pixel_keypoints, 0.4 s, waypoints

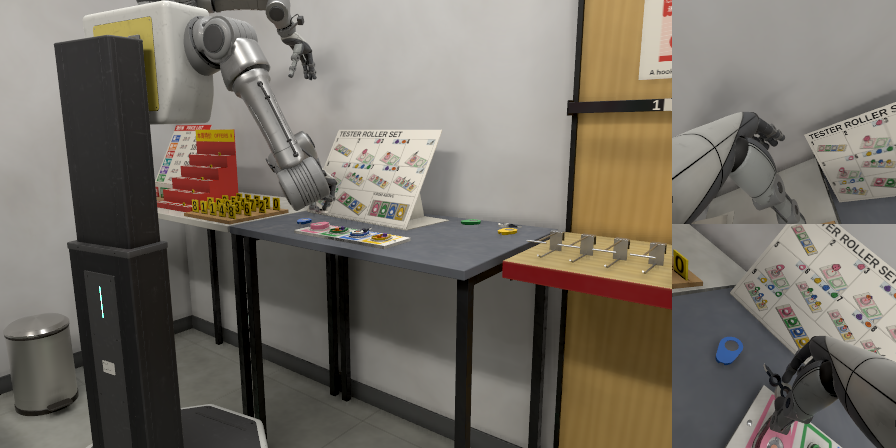R -47 -44 1708, 2 98 20, 61 -17 77, 13, tips 16 31 122, 19 70 124, 7 49 68, -11 46 60. L -117 -525 1896, 2 98 19, -51 18 -84, 104, tips 9 10 133, 25 -112 135, 7 -113 135, -11 -113 131. Base. Camera 1196, -3 -98 -19

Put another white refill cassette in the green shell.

R490424471488483476495482466t500512496i502488495m500500500r500500500 L465223500456275500476278500 B500500500
